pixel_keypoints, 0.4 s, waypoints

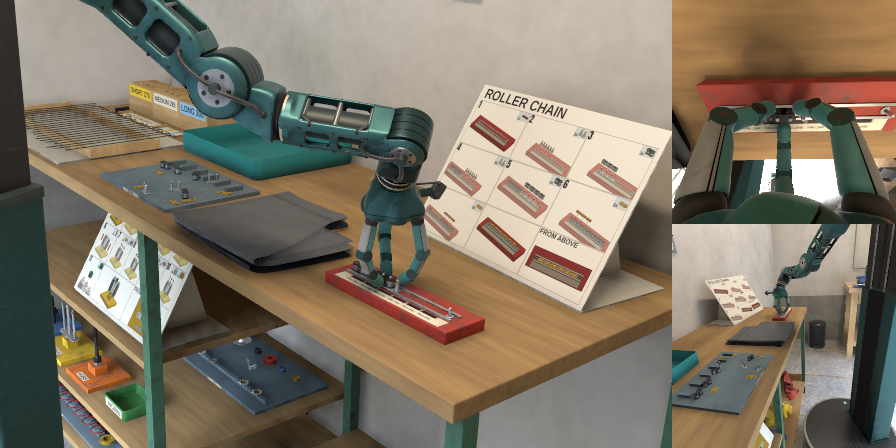R 81 76 1336, -3 94 33, 13 33 -94, 25, tips 0 -20 152, 18 10 153, -18 11 153. Base. Camera 551, 3 -94 -33

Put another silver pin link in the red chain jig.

R558425490550531492556547489t500500500i500500500m501500500 B500500500
